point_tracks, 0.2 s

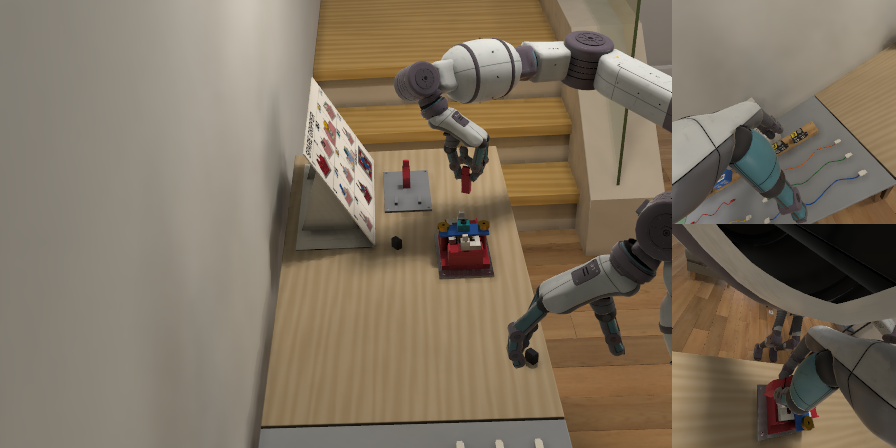R 305 -118 2149, 6 84 54, 88 22 -43, 4, tips 21 40 152, 25 73 154, 9 56 79. L 339 181 1347, 7 84 54, 100 -5 -5, 119, tips 21 14 152, 30 -130 154, 6 -130 154. Base. Camera 1257, -7 -84 -54
0: (466.7, 126.4, 2.084)
1: (460.8, 171.5, 2.154)
2: (470.5, 173.5, 2.144)
3: (0.021, 0.040, 0.152)
4: (0.025, 0.073, 0.154)
5: (0.009, 0.056, 0.079)
10: (572.1, 280.7, 1.282)
11: (614.3, 344.6, 1.344)
12: (518.4, 348.4, 1.351)
13: (0.021, 0.014, 0.152)
14: (0.030, -0.130, 0.154)
15: (0.006, -0.130, 0.154)
base: (0.000, 0.000, 0.000)

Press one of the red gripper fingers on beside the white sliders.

0: (464.0, 134.2, 2.057)
1: (458.9, 180.1, 2.125)
2: (467.6, 180.7, 2.120)
3: (0.026, 0.061, 0.145)
4: (0.027, 0.053, 0.146)
5: (0.009, 0.055, 0.079)
10: (572.4, 281.0, 1.282)
11: (614.5, 344.8, 1.344)
12: (518.6, 348.5, 1.351)
